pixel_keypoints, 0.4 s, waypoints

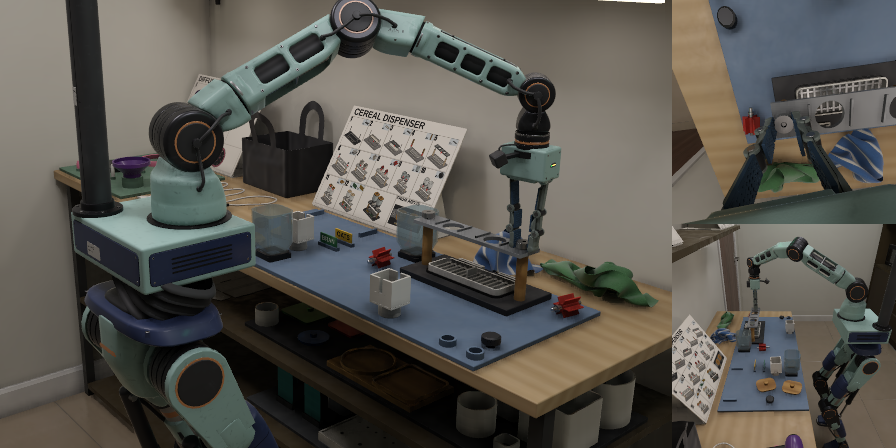R 362 27 1634, -1 95 31, -73 -21 65, 27. Base. Camera 669, 1 -95 -30

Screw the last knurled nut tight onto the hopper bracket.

R691429500690524498682514502 B500500500
